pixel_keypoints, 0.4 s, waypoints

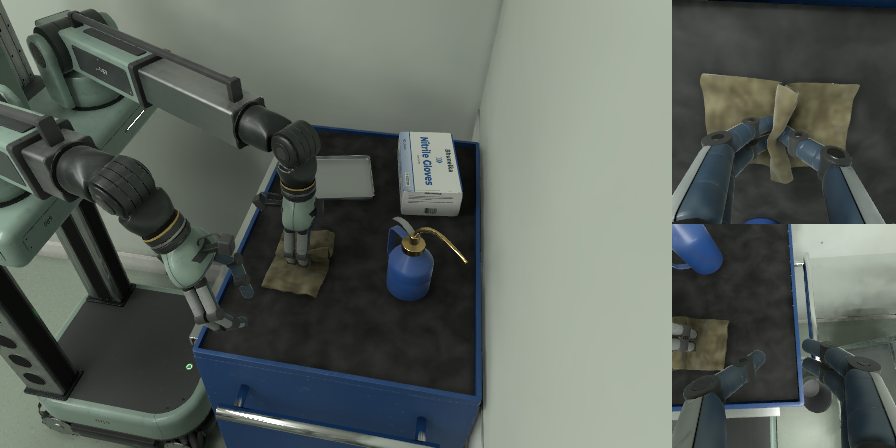R -145 121 769, 49 69 53, -19 68 -71, 40, tips 0 -29 145, 12 28 147, -12 28 147. L -63 53 978, 0 73 68, 20 -67 72, 0, tips 0 1 144, 12 -15 146, -12 -17 146. Camera 733, 0 -72 -69

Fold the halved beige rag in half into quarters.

R351542499410595501396647497t500500500i500501500m500501500 L464435473466512467465519470t500488493i500511496m500511496
